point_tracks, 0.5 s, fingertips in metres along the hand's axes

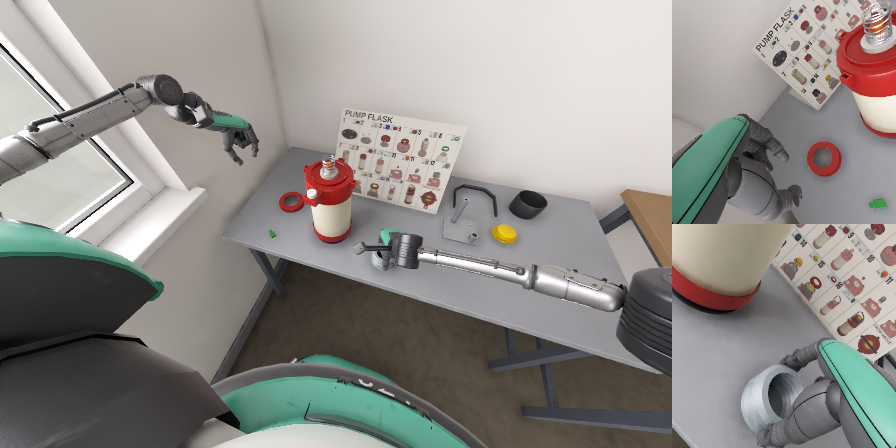R 148 92 691, 3 61 79, 5 -79 61, 76, tips 15 4 127, 23 95 127, 6 95 125, -10 41 63, -22 39 57. L -244 -184 611, 3 62 78, -64 61 -46, 17, tips 15 -25 124, 16 -69 125, 6 -44 74, -10 -40 66, -22 -39 60. Base. Head 19 48. Camera 1344, -2 -61 -79
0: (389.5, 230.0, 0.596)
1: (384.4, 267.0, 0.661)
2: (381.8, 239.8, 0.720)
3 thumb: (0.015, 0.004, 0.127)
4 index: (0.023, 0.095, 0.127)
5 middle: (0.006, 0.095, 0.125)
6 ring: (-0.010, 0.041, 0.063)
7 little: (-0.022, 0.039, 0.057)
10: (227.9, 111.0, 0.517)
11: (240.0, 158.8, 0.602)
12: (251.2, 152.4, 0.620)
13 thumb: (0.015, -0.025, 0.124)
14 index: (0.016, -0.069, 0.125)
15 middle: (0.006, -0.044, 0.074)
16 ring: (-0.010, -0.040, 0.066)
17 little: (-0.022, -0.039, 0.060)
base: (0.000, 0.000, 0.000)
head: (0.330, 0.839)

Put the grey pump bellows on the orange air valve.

0: (389.2, 230.2, 0.596)
1: (384.5, 268.9, 0.658)
2: (381.8, 238.5, 0.723)
3 thumb: (0.015, -0.007, 0.124)
4 index: (0.024, 0.104, 0.125)
5 middle: (0.006, 0.091, 0.126)
6 ring: (-0.010, 0.041, 0.066)
7 little: (-0.021, 0.039, 0.059)
10: (227.8, 111.0, 0.517)
11: (239.9, 158.8, 0.602)
12: (251.1, 152.3, 0.619)
13 thumb: (0.015, -0.024, 0.124)
14 index: (0.015, -0.069, 0.125)
15 middle: (0.006, -0.044, 0.073)
17 little: (-0.021, -0.039, 0.060)
